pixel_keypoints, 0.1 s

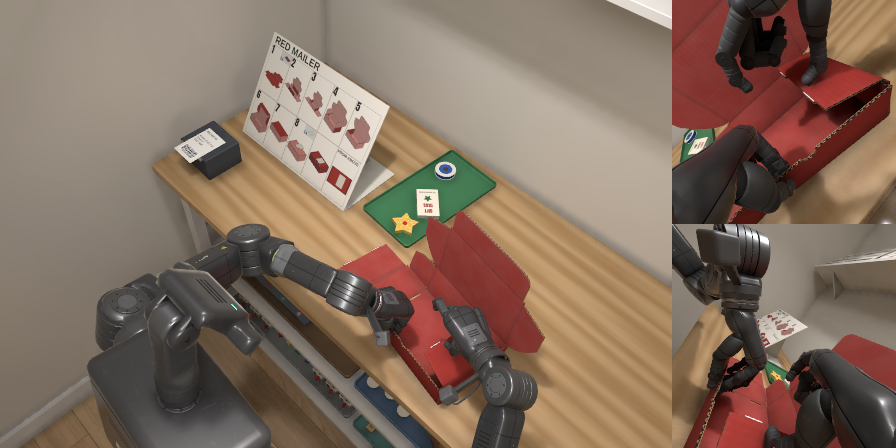R 213 205 1263, -20 10 97, -30 -95 4, 41, tips 15 9 117, 15 86 118, 6 44 75, -10 40 66, -22 39 60. L 120 229 1339, -2 64 76, -89 33 -30, 0, tips 14 -38 124, 19 -51 126, 4 -50 125, -12 -48 122, -27 -49 109. Base. Camera 2045, -1 -63 -78

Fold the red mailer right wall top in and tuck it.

R627657507608675506598628506t500499500i500500499m500500500r500500501l500500500 L560613503549663502560656504t501479492i501513495m500504498r500501499l500500500 B500500500
